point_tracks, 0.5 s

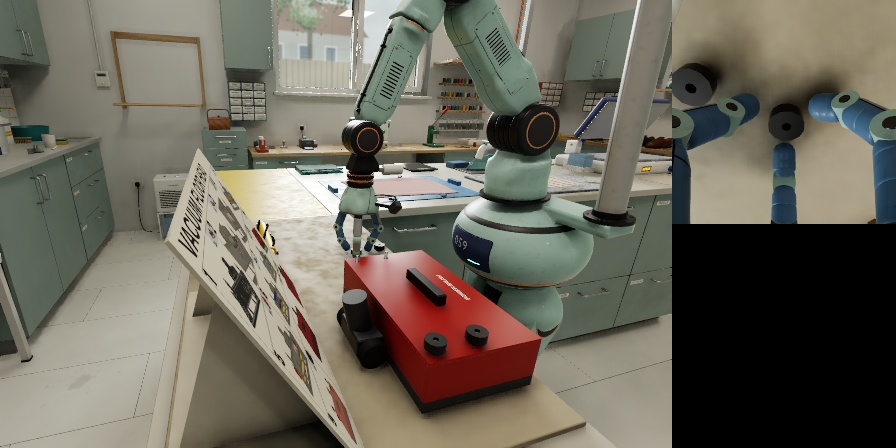R 49 56 832, -2 95 32, -90 12 -41, 40, tips 0 -28 146, 24 15 147, -24 14 146. Base. Camera 353, 2 -94 -33
0: (358.3, 197.2, 0.793)
1: (367.1, 244.9, 0.844)
2: (344.7, 248.6, 0.819)
3: (0.000, -0.028, 0.146)
4: (0.024, 0.015, 0.147)
5: (-0.024, 0.014, 0.146)
base: (0.000, 0.000, 0.000)

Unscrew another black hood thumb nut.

0: (368.3, 170.7, 0.698)
1: (379.4, 228.3, 0.737)
2: (350.7, 227.7, 0.736)
